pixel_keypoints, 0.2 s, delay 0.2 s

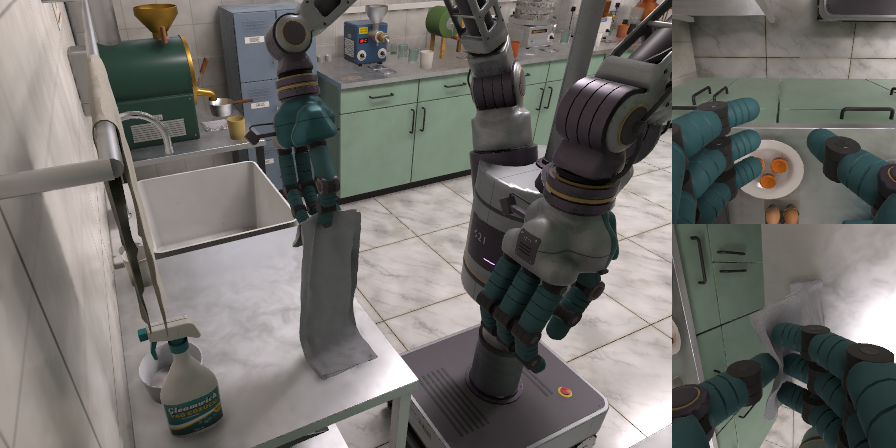R -31 -22 989, 18 97 17, -38 -9 92, 1, tips 0 -19 231, 37 0 232, 0 10 235, -37 4 232. L 316 169 747, 1 86 52, 90 -23 36, 50, tips 0 40 232, 37 -38 235, 0 -38 234, -37 -38 235. Camera 1695, 0 -86 -52

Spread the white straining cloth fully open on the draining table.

R474393492487481493484480487t500506498i500500500m500493497r500500500 L718568500716652499684670501t500499499i500500500m500500500r500499500
